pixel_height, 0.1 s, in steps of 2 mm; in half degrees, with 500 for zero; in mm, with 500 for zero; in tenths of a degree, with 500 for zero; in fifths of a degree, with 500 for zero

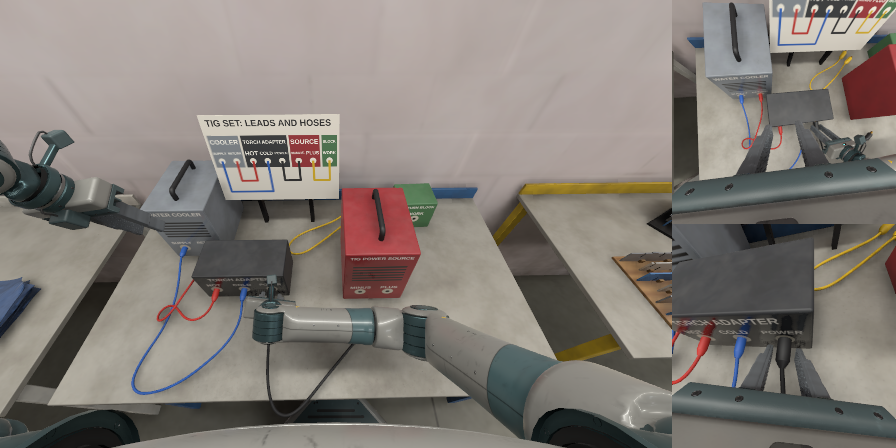R -207 767 334, -24 78 57, 96 29 0, 40. L -415 429 349, 16 92 35, 98 -18 2, 42. Base. Head 0 50. Camera 1649, 0 77 64, 100 0 0

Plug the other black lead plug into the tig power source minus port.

R267296457501499501500 L147226610500500500500 B500500500
